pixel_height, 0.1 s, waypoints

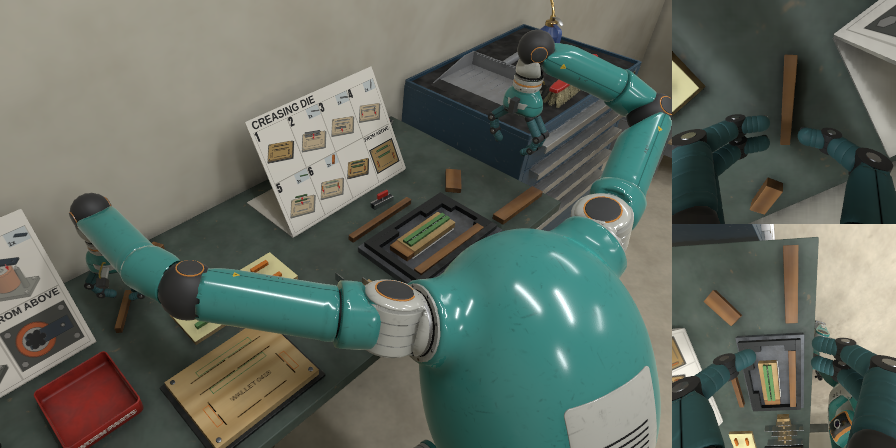R 409 708 1090, 0 100 0, 68 0 -74, 57, tips 0 -38 136, 12 36 137, -12 36 137. L -459 889 786, 0 100 0, -100 0 -8, 27, tips 0 23 130, 12 -22 131, -12 -22 131. Base. Camera 921, 0 66 75, 100 1 0

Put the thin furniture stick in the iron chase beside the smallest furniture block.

R511144213500500500499t500500500i500500500m500500500 L124299020500501500494t500497499i500503500m500503499
